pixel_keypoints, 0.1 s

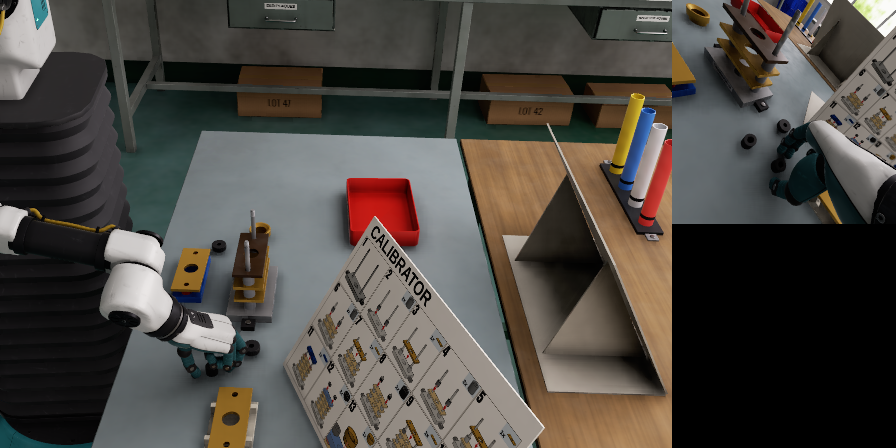R -201 229 1156, -3 81 59, 92 -21 34, 36, tips 15 22 124, 23 72 126, 7 72 125, -10 40 66, -21 39 59. Base. Camera 1683, 3 -81 -58

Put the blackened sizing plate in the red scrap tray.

R370626498358716498394701499t500499500i501501500m500500500r500500500l501500501
